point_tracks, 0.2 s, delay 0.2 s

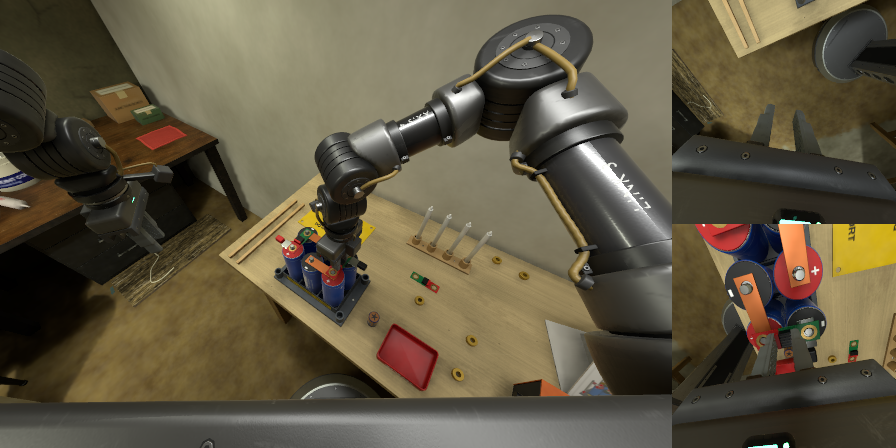R 9 93 561, 0 65 76, 59 -61 52, 20. L -373 34 462, 0 65 76, 36 71 -61, 27. Base. Camera 677, 0 -65 -76
0: (339.5, 230.2, 0.470)
1: (333.9, 265.9, 0.550)
2: (343.4, 254.6, 0.572)
10: (109.8, 196.1, 0.371)
11: (152.4, 248.3, 0.447)
12: (155.5, 231.0, 0.476)
base: (0.000, 0.000, 0.000)

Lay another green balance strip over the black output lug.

0: (339.2, 233.3, 0.478)
1: (336.2, 265.1, 0.564)
2: (340.8, 259.6, 0.574)
10: (109.7, 196.2, 0.371)
11: (152.3, 248.3, 0.447)
12: (155.4, 231.0, 0.476)
